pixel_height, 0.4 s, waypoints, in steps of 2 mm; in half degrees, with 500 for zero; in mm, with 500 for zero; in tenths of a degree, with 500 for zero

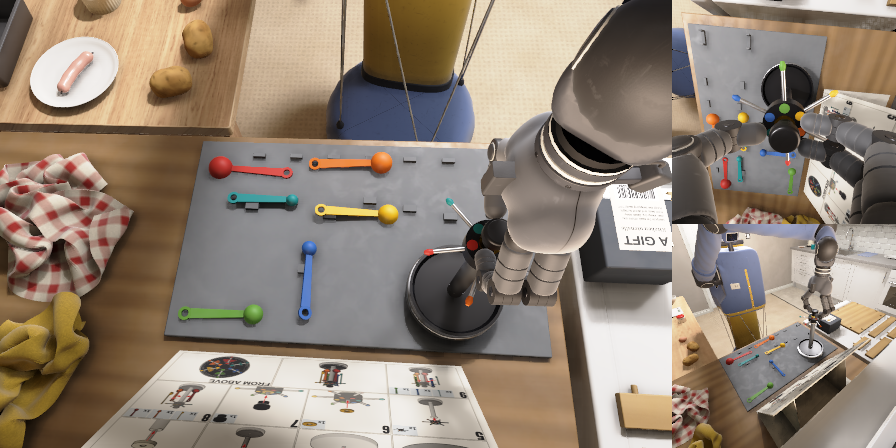R 146 458 171, -4 100 3, -4 3 -100, 33, tips 0 -30 158, 15 26 160, -15 26 160. Base. Camera 1555, -5 92 38, 100 5 0

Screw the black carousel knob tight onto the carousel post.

R494237549498404500499t500502500i500501500m500501500 B500500500
